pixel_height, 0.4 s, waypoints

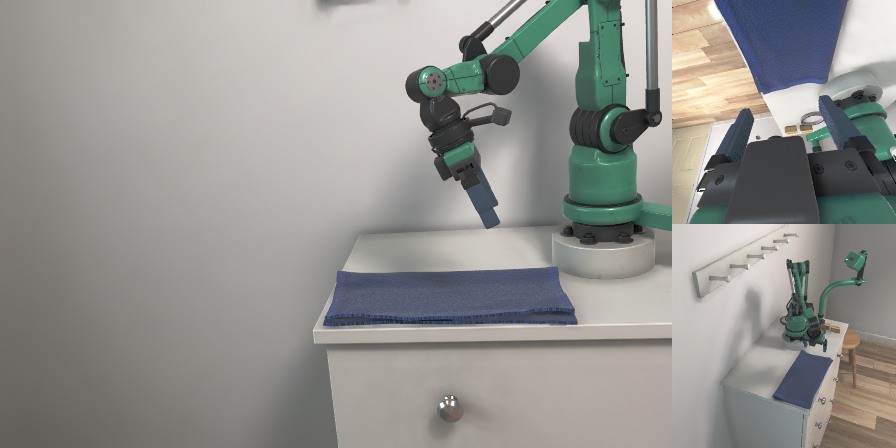R 171 266 930, 38 92 -7, 18 0 98, 76. Camera 402, -3 28 96, 99 10 0

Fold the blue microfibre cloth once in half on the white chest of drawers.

done
